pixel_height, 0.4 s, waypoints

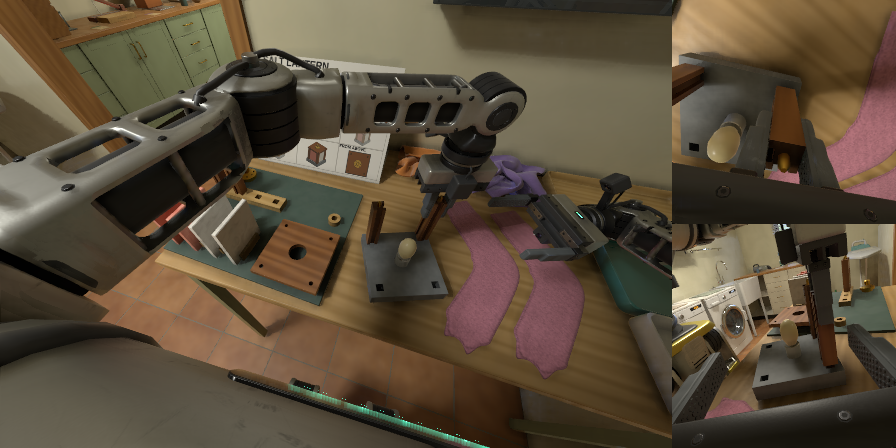R 326 329 253, -100 1 -4, -4 0 100, 110. L 200 343 303, 0 100 0, 100 0 5, 23. Base. Head 14 52. Camera 470, 0 79 62, 100 0 0

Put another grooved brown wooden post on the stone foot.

R511225142 L432210125501500500477 B500500500
